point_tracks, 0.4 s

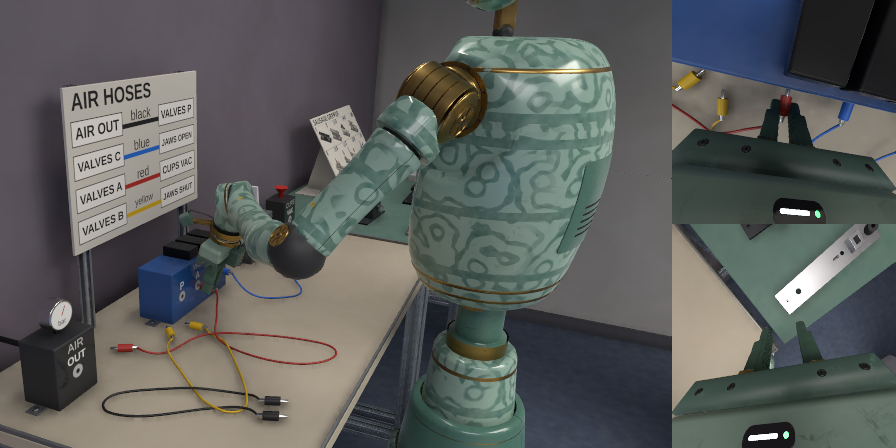R 264 -89 1773, -22 78 59, 70 -29 65, 34. L -265 128 1327, -33 82 46, 33 -36 87, 14. Base. Camera 625, 6 -94 -32
0: (442.7, 155.5, 1.703)
1: (423.2, 194.0, 1.756)
2: (434.7, 189.0, 1.791)
10: (223.4, 237.7, 1.272)
11: (213.0, 280.5, 1.342)
12: (205.0, 287.5, 1.313)
base: (0.000, 0.000, 0.000)

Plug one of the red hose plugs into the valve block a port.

0: (442.2, 155.5, 1.703)
1: (422.8, 194.0, 1.756)
2: (434.3, 189.0, 1.791)
10: (222.0, 237.7, 1.273)
11: (209.8, 281.6, 1.338)
12: (204.9, 285.9, 1.320)
